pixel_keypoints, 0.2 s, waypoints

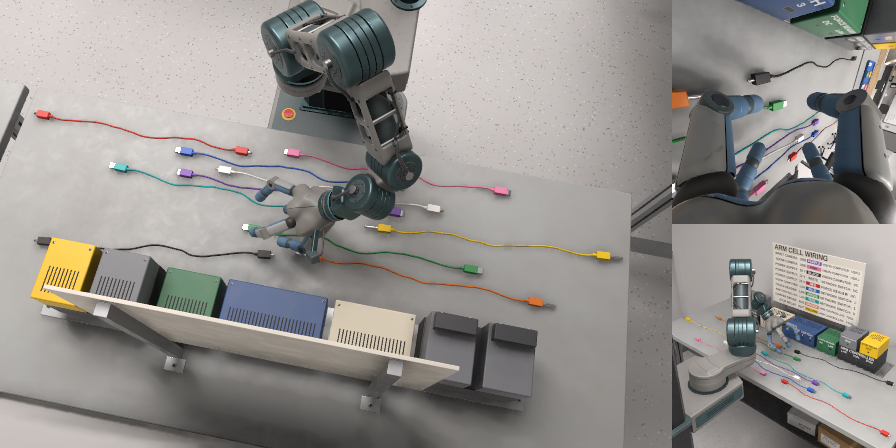R -129 -8 1249, -72 15 68, -40 -89 -23, 83, tips 0 -49 157, 53 0 158, 0 53 158, -53 0 158. Base. Camera 1248, 1 -34 -94

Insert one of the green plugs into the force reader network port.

R475481508444522506428470510t500512500i488500500m500488500r512500500 B500500500
